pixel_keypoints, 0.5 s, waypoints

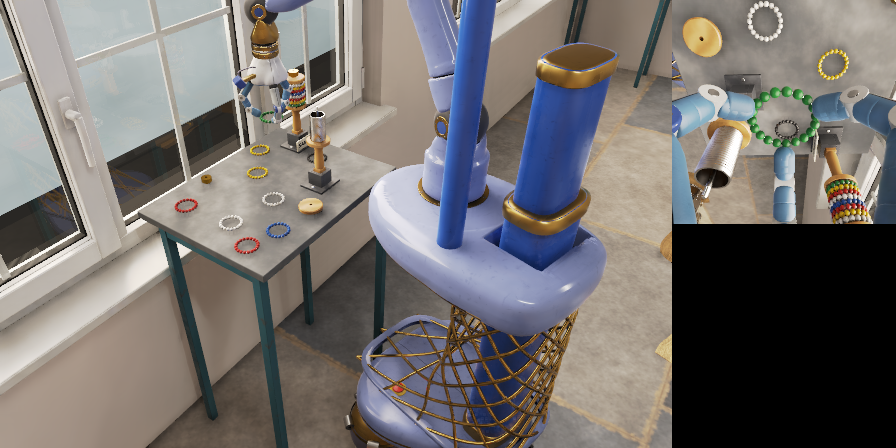R -154 -257 1356, 1 80 60, -39 -55 74, 48, tips 0 -32 135, 27 15 135, -27 16 135. Base. Camera 1609, -2 -80 -60

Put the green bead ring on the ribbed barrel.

R451240489459321493451308486t500502500i497499499m504499499 B500500500
